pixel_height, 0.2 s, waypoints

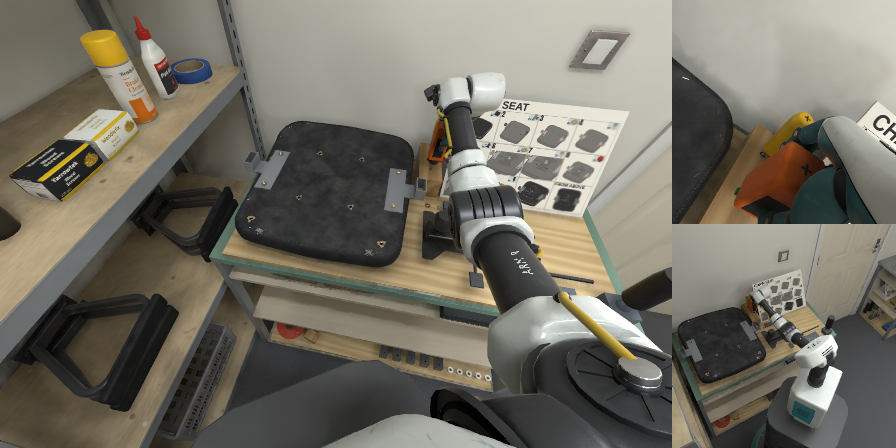R 307 485 700, -5 100 3, 20 -2 98, 43, tips 16 15 125, 24 73 126, 7 74 126, -10 43 56, -22 42 51. Base. Head -20 50. Camera 677, 0 78 63, 100 0 0

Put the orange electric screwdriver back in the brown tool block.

R441139192500500500527t500488499i500515499m500516499r500498505l500498505 B500500500
